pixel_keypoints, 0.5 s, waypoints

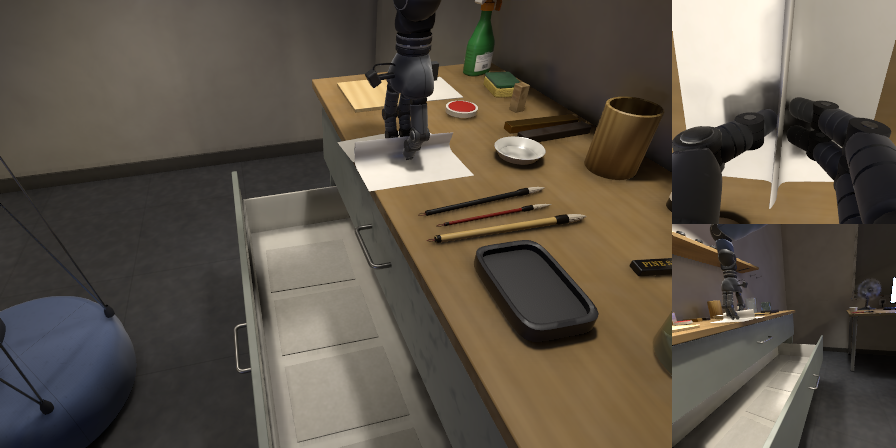R 135 -155 854, 2 79 62, -29 -58 76, 9, tips 0 -17 177, 15 14 178, -15 14 178. Camera 890, -2 -79 -61

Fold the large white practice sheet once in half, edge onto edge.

R573278489570373495566366487t500509497i500493498m500494498
